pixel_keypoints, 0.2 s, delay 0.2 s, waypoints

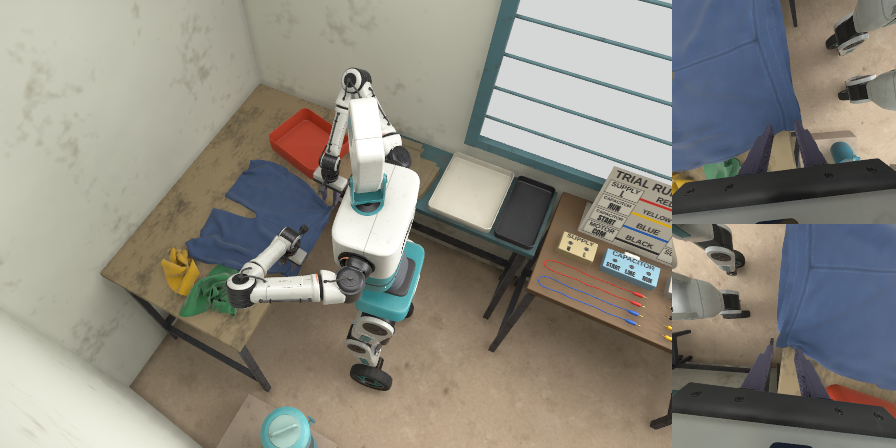R -25 -100 2088, -1 50 87, -87 -44 24, 40. L -185 158 1939, -10 43 90, 86 49 -13, 40. Base. Camera 2596, -4 -52 -85

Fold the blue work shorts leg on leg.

R482419498487452496479438501 L439530485444559483435541488 B500500500
